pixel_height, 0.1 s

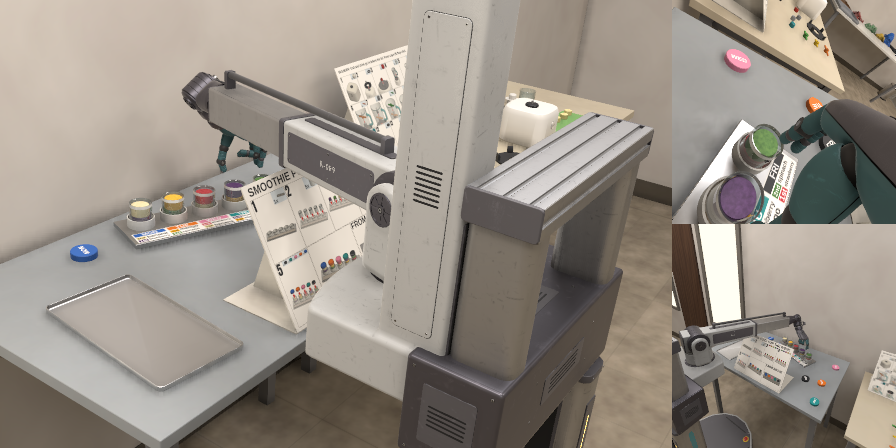R -181 788 1933, 0 100 1, 85 0 53, 79, tips 15 1 122, 24 94 122, 6 95 123, -9 32 78, -18 32 70. Base. Camera 914, 3 44 90, 100 -6 0

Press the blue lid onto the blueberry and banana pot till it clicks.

R223167126500491500501t500500500i500500500m500500500r500499499l500500501 B500500500
